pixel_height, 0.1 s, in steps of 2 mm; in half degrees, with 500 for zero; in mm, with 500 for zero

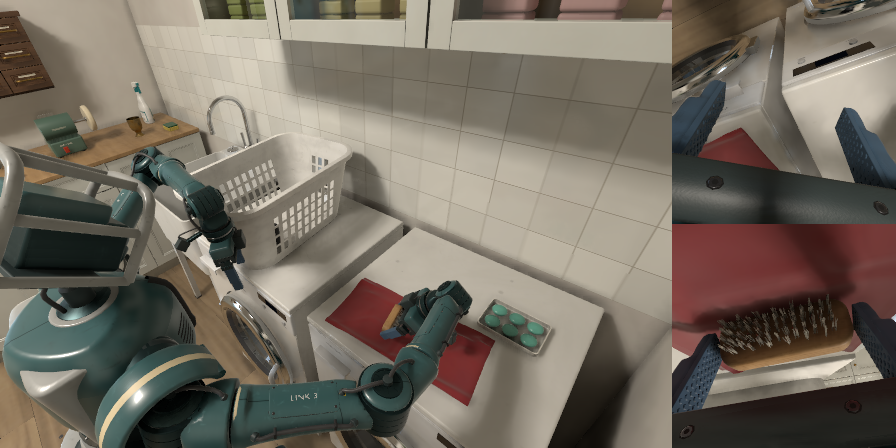R 103 741 578, -55 76 34, -54 -1 -84, 99. L -286 570 613, 10 100 2, -18 0 98, 86. Camera 1614, -4 58 81, 100 7 0

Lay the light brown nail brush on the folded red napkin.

R393319437500500500511 L238271522
